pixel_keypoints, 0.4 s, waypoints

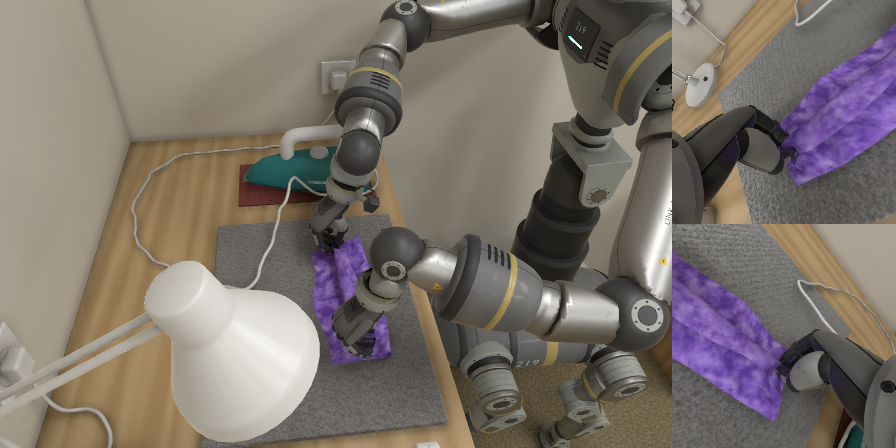R 5 40 955, 32 65 69, -93 35 11, 0, tips 15 44 100, 17 54 105, 3 42 104, -11 45 102, -23 47 92. L 45 180 806, 33 64 69, 93 -37 -10, 0, tips 17 -34 102, 18 -45 104, 4 -33 103, -11 -38 102, -23 -40 92. Camera 1633, 1 -73 -69

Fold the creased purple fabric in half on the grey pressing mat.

R482471508508532507498538507t501513493i500489497m501496498r500501500l500500500 L505613508534670508523676508t499484492i499510496m500503498r500500500l500499500
